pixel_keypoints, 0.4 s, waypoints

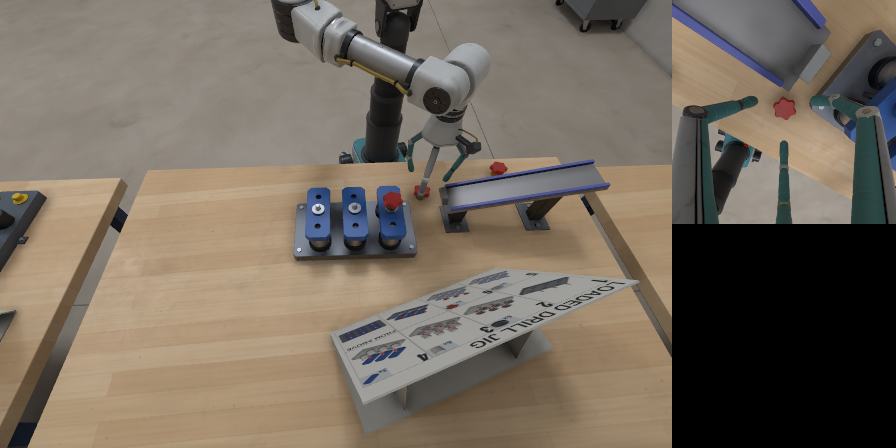R 234 -114 790, 3 54 84, -99 10 -4, 90, tips 0 -52 200, 45 26 200, -45 26 200. Base. Camera 679, -3 -54 -84

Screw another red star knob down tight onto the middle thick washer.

R598388517609434516566443514t500501500i499500500m501500500 B500500500
